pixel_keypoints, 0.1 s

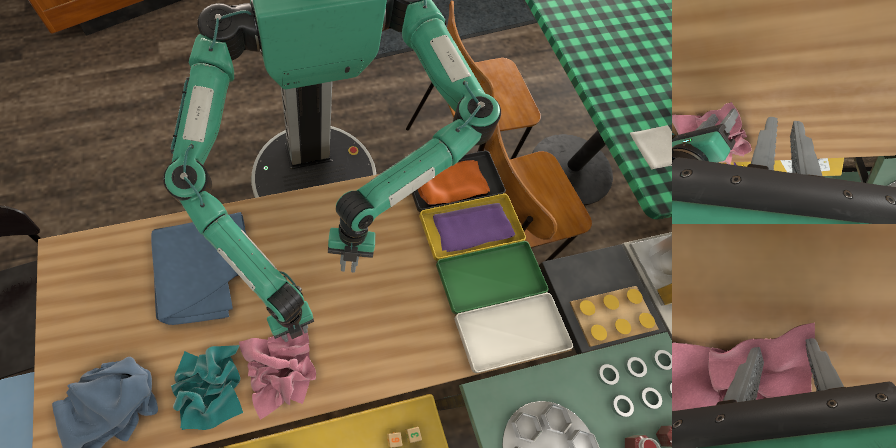R -114 300 1263, 4 55 83, 91 -36 20, 46. L 32 110 1185, -6 67 74, 99 10 -1, 15. Base. Camera 1293, 3 -41 -91

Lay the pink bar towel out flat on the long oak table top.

R453636502449667503468654502 L515517500 B500500500
